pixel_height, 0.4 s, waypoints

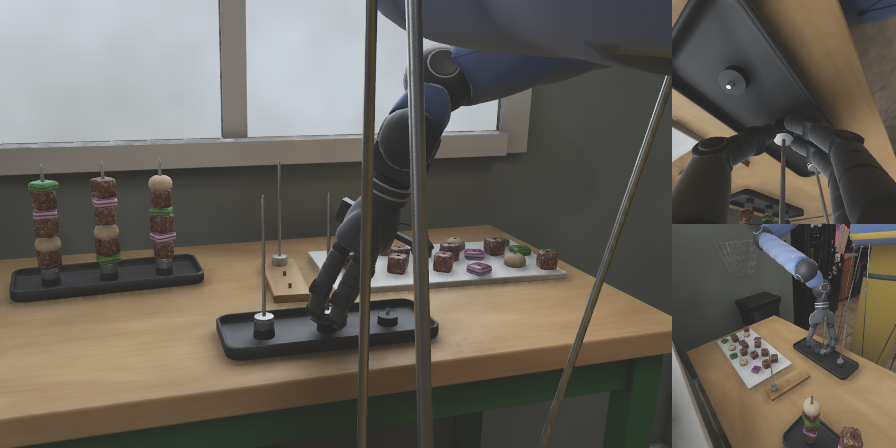R 5 375 937, -34 93 14, -41 -1 -91, 13, tips 0 -20 175, 15 10 175, -15 20 178. Camera 414, 0 26 97, 100 -2 0

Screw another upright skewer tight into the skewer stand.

R328308039502566500488t500521491i500494497m500473489
